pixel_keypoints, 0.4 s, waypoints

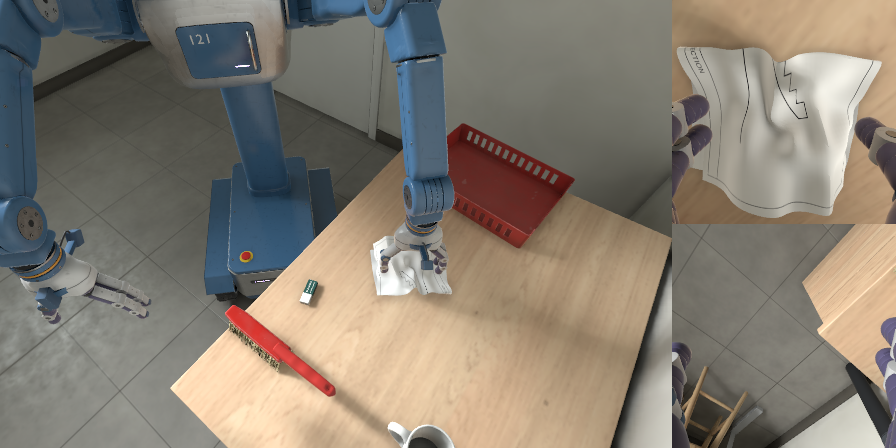R -406 149 650, 2 62 78, 99 -11 6, 126, tips 0 -75 146, 12 74 147, -12 74 147. L 166 92 840, 4 62 79, -100 6 0, 101, tips 0 59 146, 12 -59 147, -12 -59 147. Camera 799, -2 -61 -80

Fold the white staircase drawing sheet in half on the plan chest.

R221574500 L582519514551568512599564512t500495500i500506500m500506501
